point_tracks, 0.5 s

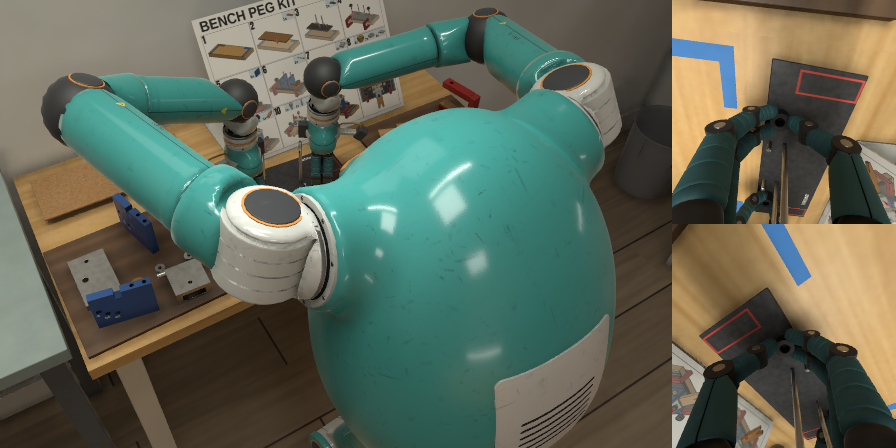R -28 -100 1291, -3 66 75, -1 76 -66, 10, tips 0 -15 145, 12 9 146, -12 14 147. L -170 -48 1241, -2 67 74, -57 -62 54, 10, tips 0 12 145, 12 -15 146, -12 -15 146. Base. Camera 934, 3 -66 -75
0: (322.0, 127.5, 1.200)
1: (321.3, 168.2, 1.301)
2: (320.9, 178.7, 1.281)
3: (0.000, -0.015, 0.145)
4: (0.012, 0.009, 0.146)
5: (-0.012, 0.014, 0.147)
10: (241.4, 151.3, 1.151)
11: (242.8, 193.3, 1.249)
12: (250.6, 202.6, 1.233)
13: (0.000, 0.012, 0.145)
14: (0.012, -0.015, 0.146)
15: (-0.012, -0.015, 0.146)
base: (0.000, 0.000, 0.000)

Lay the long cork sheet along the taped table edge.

0: (333.6, 153.9, 1.154)
1: (334.2, 196.2, 1.250)
2: (329.8, 203.0, 1.238)
3: (0.000, 0.016, 0.127)
4: (0.012, -0.008, 0.137)
5: (-0.012, -0.012, 0.134)
10: (244.8, 152.5, 1.148)
11: (248.6, 195.2, 1.245)
12: (249.6, 202.7, 1.232)
13: (0.000, -0.016, 0.128)
14: (0.012, 0.009, 0.134)
15: (-0.012, 0.011, 0.133)
